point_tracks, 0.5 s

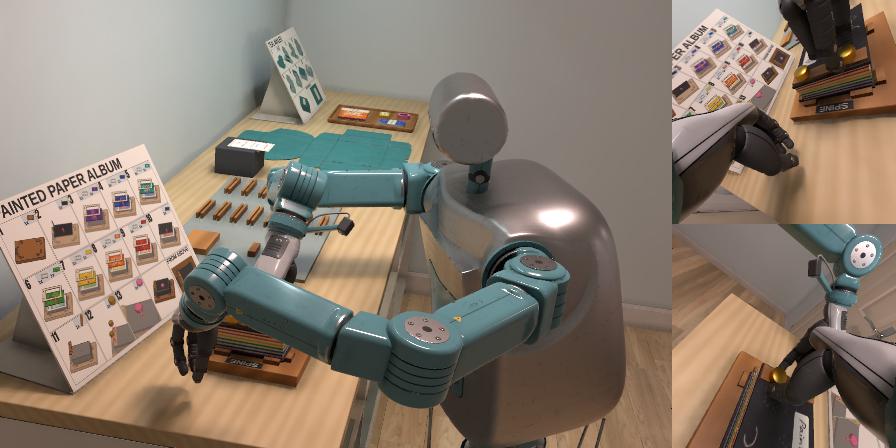R -102 153 1352, -8 93 36, -42 29 -86, 14, tips 15 27 125, 15 67 125, 7 45 65. L -212 217 1267, -9 93 36, 50 35 -79, 10, tips 15 -34 125, 21 -59 125, 4 -59 125. Base. Camera 717, 9 -93 -35
0: (275.4, 250.1, 1.308)
1: (276.2, 315.1, 1.366)
2: (265.9, 323.4, 1.337)
3: (0.015, 0.027, 0.125)
4: (0.015, 0.067, 0.125)
5: (0.007, 0.045, 0.065)
10: (195.6, 296.0, 1.224)
11: (197.0, 373.1, 1.255)
12: (189.6, 363.3, 1.279)
13: (0.015, -0.034, 0.125)
14: (0.021, -0.059, 0.125)
15: (0.004, -0.059, 0.125)
base: (0.000, 0.000, 0.000)

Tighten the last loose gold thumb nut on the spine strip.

0: (275.4, 250.1, 1.308)
1: (274.3, 316.6, 1.361)
2: (267.7, 322.0, 1.342)
3: (0.001, 0.036, 0.124)
4: (0.029, 0.058, 0.124)
5: (0.007, 0.045, 0.069)
10: (195.6, 296.0, 1.224)
11: (197.0, 373.1, 1.255)
12: (189.5, 363.3, 1.279)
13: (0.015, -0.034, 0.124)
15: (0.004, -0.060, 0.125)
